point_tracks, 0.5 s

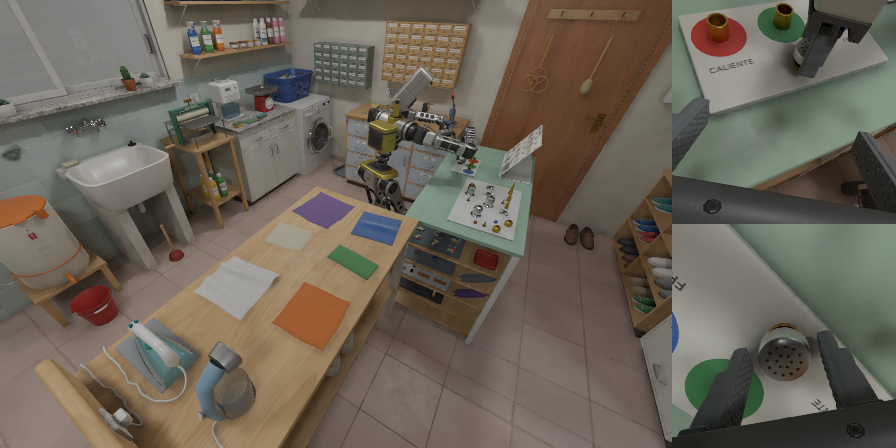R 906 -465 2032, 0 78 63, -46 -55 69, 51. L 867 -598 2104, 33 93 -15, -90 27 -34, 110. Base. Camera 1797, 1 -78 -63
0: (464.7, 143.0, 1.957)
1: (463.7, 160.8, 2.008)
2: (456.2, 157.0, 2.057)
10: (444.1, 129.4, 2.122)
11: (443.7, 145.0, 2.082)
12: (456.9, 142.0, 2.126)
base: (0.000, 0.000, 0.000)

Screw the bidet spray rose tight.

0: (464.8, 143.1, 1.957)
1: (463.6, 160.8, 2.009)
2: (456.4, 157.1, 2.055)
